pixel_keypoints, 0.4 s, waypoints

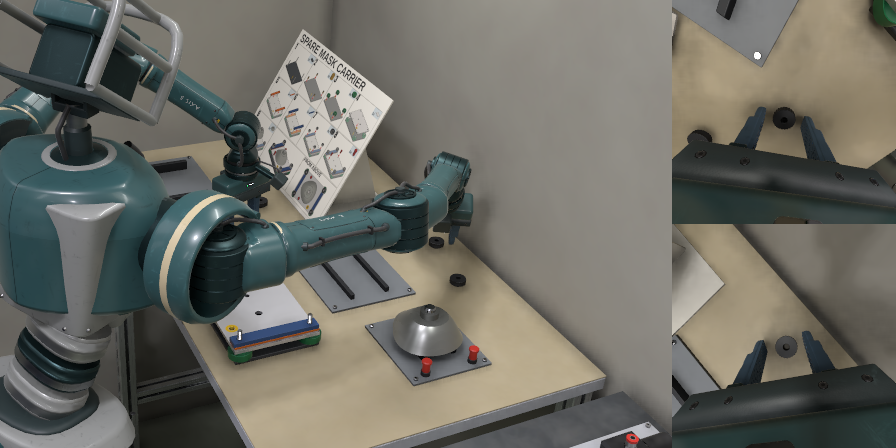R 197 24 1925, -3 56 82, 100 8 -1, 50. L -187 8 1909, -7 86 51, -68 33 -65, 50. Base. Camera 1002, 6 -86 -50

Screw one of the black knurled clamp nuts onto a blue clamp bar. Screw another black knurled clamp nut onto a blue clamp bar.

R606466502581516502616521502 L405426501391516501417498501 B500500500
